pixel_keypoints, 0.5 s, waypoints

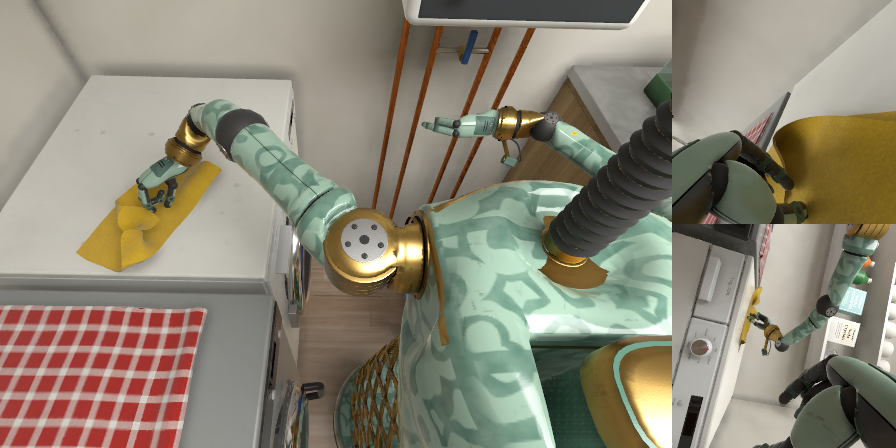R 207 -207 734, -64 -31 70, -77 20 -61, 28, tips 13 11 104, 13 68 106, 5 37 62. L -351 -37 708, -19 71 68, 73 -36 58, 6, tips 13 -28 104, 13 -55 105, 6 -37 63. Camera 1439, 2 -56 -83

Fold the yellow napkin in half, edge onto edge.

R653361500606350503591351497t500500500i500501500m500500499 L310400494347462524298487469t502564485i500466499m500500500
